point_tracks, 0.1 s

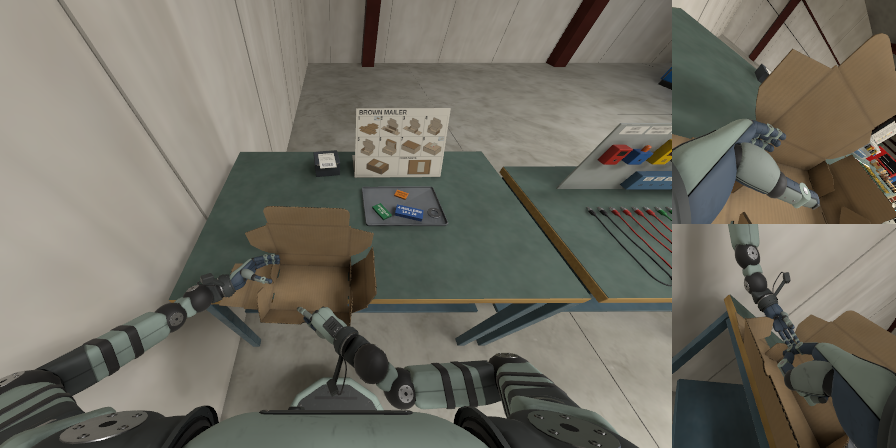R -59 266 612, -36 28 89, -61 -79 1, 0, tips 28 66 79, 24 92 102, 4 34 54, -8 31 50. L -187 131 657, 100 2 -3, -4 62 -78, 76, tips 12 5 105, 18 -84 105, 3 -83 105, -10 -84 102. Base. Head 0 50. Camera 1558, 0 -64 -77
0: (327.8, 325.8, 0.505)
1: (315.6, 323.3, 0.612)
2: (311.1, 317.5, 0.612)
3: (0.028, 0.066, 0.079)
4: (0.024, 0.092, 0.102)
5: (0.004, 0.034, 0.054)
6: (-0.008, 0.031, 0.050)
10: (231.0, 266.9, 0.661)
11: (266.8, 281.2, 0.620)
12: (275.3, 255.8, 0.695)
13: (0.012, 0.005, 0.105)
14: (0.018, -0.084, 0.105)
15: (0.003, -0.083, 0.105)
16: (-0.010, -0.084, 0.102)
base: (0.000, 0.000, 0.000)
head: (0.002, 0.873)

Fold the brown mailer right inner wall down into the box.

0: (323.1, 346.9, 0.499)
1: (309.1, 335.0, 0.607)
2: (305.1, 329.1, 0.606)
5: (0.004, 0.033, 0.053)
6: (-0.009, 0.031, 0.050)
10: (231.3, 267.6, 0.664)
11: (266.8, 281.8, 0.622)
12: (275.3, 256.8, 0.698)
13: (0.012, 0.004, 0.104)
15: (0.003, -0.084, 0.105)
16: (-0.014, -0.085, 0.102)
head: (0.000, 0.872)
